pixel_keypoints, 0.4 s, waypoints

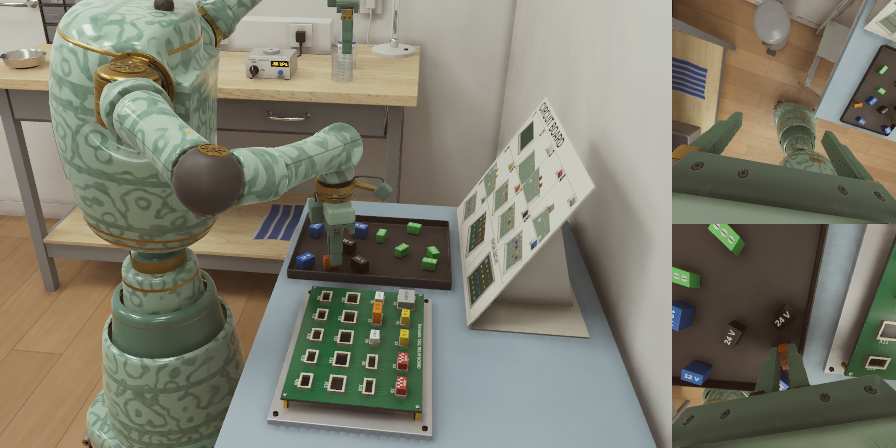R -2 58 1180, 0 88 47, 21 46 -86, 12. L 26 -410 1457, 0 88 48, -4 48 -88, 110. Base. Camera 654, 0 -88 -48

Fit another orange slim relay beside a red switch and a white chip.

R502424451501514449501523457 L511147500 B500500500
